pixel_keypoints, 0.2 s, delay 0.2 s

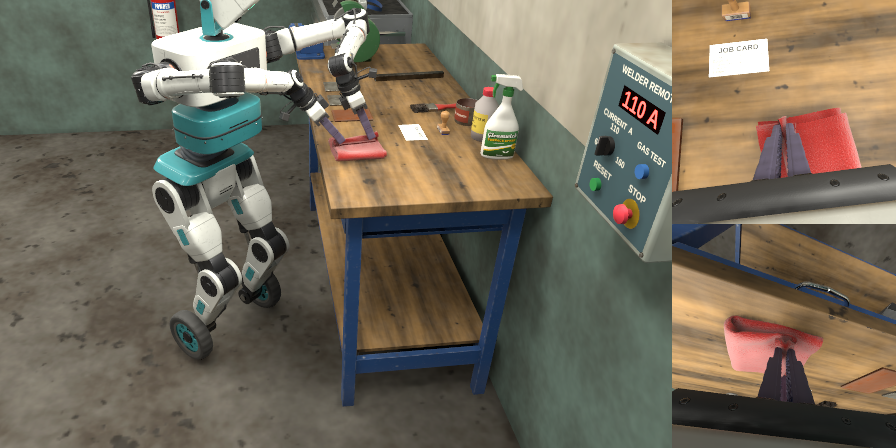R 11 -279 1907, 57 56 60, -31 -53 79, 8. L 113 -297 1936, 39 73 57, 18 54 -82, 8. Camera 1763, 1 -83 -55

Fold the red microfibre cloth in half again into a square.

R481334500505376496500367503 L520319500535369497531361504
